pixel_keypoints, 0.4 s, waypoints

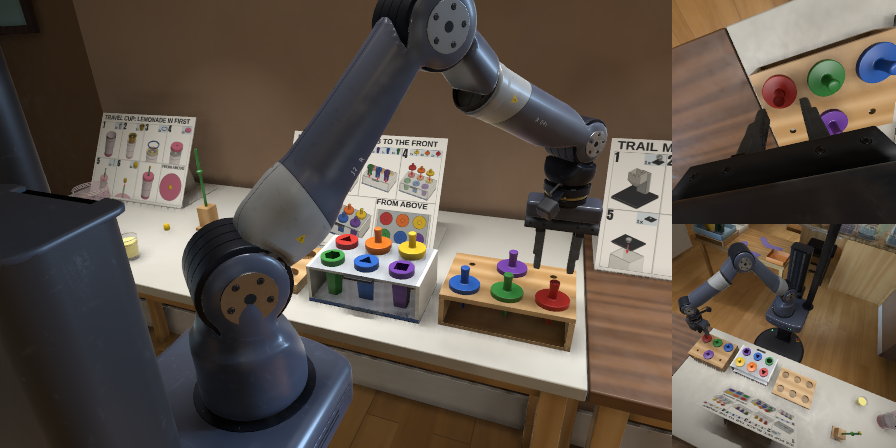R 381 68 830, 6 90 44, -91 -13 39, 42. Base. Camera 596, -6 -90 -43

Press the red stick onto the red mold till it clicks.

R730474501739571501700562501 B500500500
